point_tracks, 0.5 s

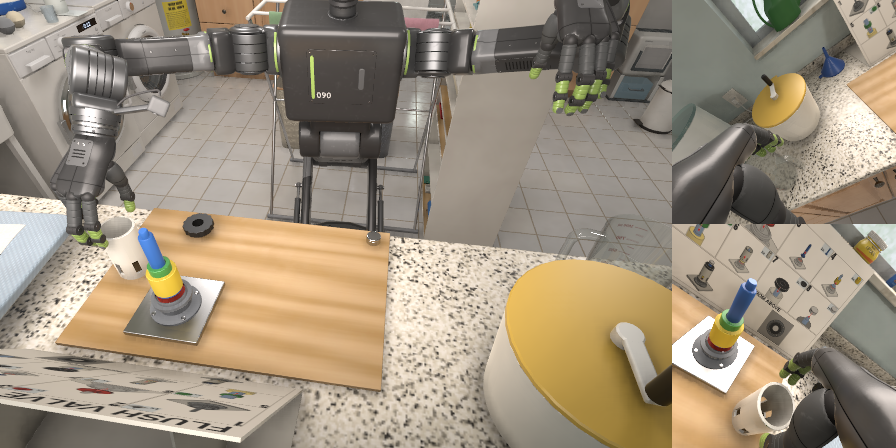R -360 -4 631, -1 73 68, -20 67 -72, 69, tips 15 6 124, 23 90 126, 6 88 126, -10 41 66, -21 39 60. L 322 -207 590, -1 73 69, 3 -68 73, 96, tips 15 12 123, 21 -106 124, 4 -106 125, -13 -107 122, -28 -104 102. Camera 555, 1 -73 -68
0: (80.9, 158.1, 0.549)
1: (128.9, 203.4, 0.663)
2: (95.4, 239.7, 0.600)
3: (0.015, 0.006, 0.124)
4: (0.023, 0.090, 0.126)
5: (0.006, 0.088, 0.126)
6: (-0.010, 0.041, 0.066)
7: (-0.021, 0.039, 0.060)
10: (583.1, -2.8, 0.508)
11: (534.5, 70.9, 0.633)
12: (562.7, 104.0, 0.548)
13: (0.015, 0.012, 0.123)
14: (0.021, -0.106, 0.124)
15: (0.004, -0.106, 0.125)
16: (-0.013, -0.107, 0.122)
17: (-0.028, -0.104, 0.102)

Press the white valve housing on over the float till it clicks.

0: (88.3, 171.7, 0.565)
1: (131.6, 216.3, 0.674)
2: (104.7, 246.9, 0.620)
3: (0.015, 0.013, 0.124)
4: (0.023, 0.085, 0.126)
5: (0.006, 0.079, 0.126)
7: (-0.022, 0.040, 0.059)
10: (583.0, -2.7, 0.508)
11: (534.5, 71.1, 0.633)
12: (562.8, 104.1, 0.548)
